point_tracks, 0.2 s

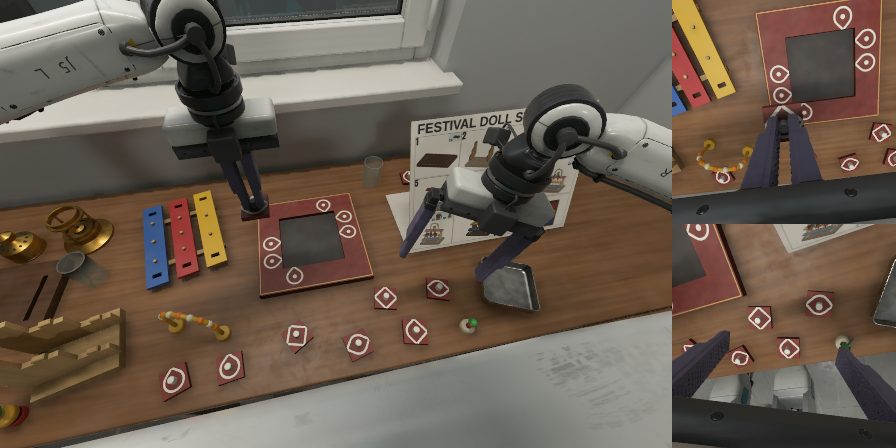R 187 64 474, -19 66 72, 96 29 -1, 128. L -143 -41 465, 0 58 81, 98 -16 12, 11. Base. Head -11 54. Camera 583, 0 -58 -81
0: (482.7, 211.7, 0.387)
1: (401.6, 247.1, 0.475)
2: (483.4, 272.1, 0.473)
10: (229.6, 140.8, 0.368)
11: (260.8, 197.4, 0.467)
12: (242.2, 200.2, 0.463)
base: (0.000, 0.000, 0.000)
head: (-0.198, 0.950)

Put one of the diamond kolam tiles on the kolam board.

0: (456.5, 220.0, 0.396)
1: (383.2, 255.4, 0.484)
2: (464.3, 275.8, 0.483)
10: (229.6, 140.8, 0.367)
11: (259.8, 197.5, 0.467)
12: (243.4, 200.0, 0.464)
